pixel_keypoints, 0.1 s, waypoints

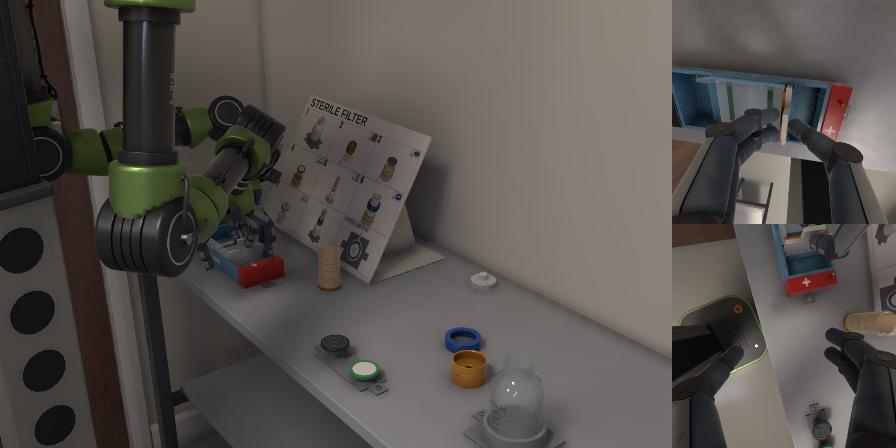R -173 47 1453, 7 74 67, 88 -36 31, 90, tips 0 -54 145, 12 53 147, -12 53 147. L -179 26 1627, -3 88 48, 56 41 -72, 9, tips 0 13 145, 12 -13 147, -12 -13 146. Base. Camera 1532, -3 -92 -39

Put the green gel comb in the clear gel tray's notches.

R390461500371557499430520501t500499500i500500500m500500500 L405418498412508496402495501t500508500i500495500m500495500 B500500501
